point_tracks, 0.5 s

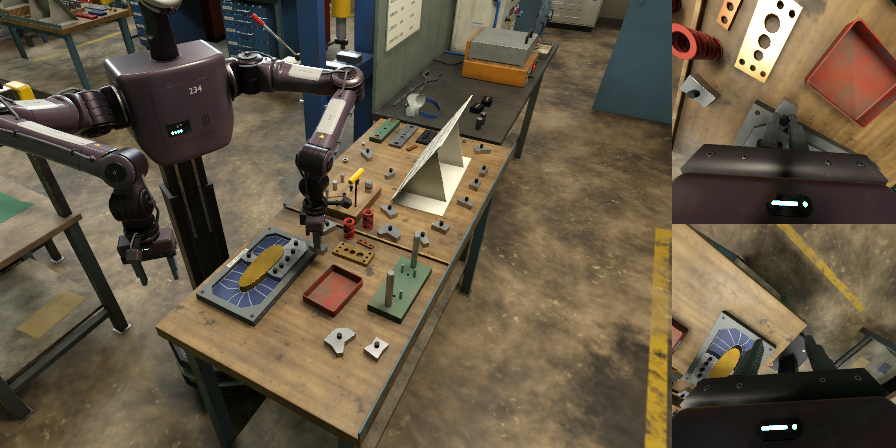R -407 121 1040, 2 77 63, -97 17 -17, 59. L -54 55 1330, 2 77 63, -8 63 -77, 12. Base. Camera 1826, -2 -77 -63
0: (143.7, 236.3, 0.964)
1: (176.6, 272.1, 1.047)
2: (141.0, 278.8, 1.033)
10: (314.7, 209.3, 1.254)
11: (316.0, 245.2, 1.318)
12: (317.2, 237.9, 1.343)
base: (0.000, 0.000, 0.000)

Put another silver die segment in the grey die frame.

0: (143.8, 236.2, 0.964)
1: (176.7, 272.1, 1.047)
2: (141.1, 278.7, 1.034)
10: (305.4, 204.6, 1.265)
11: (308.6, 239.0, 1.333)
12: (307.0, 234.7, 1.348)
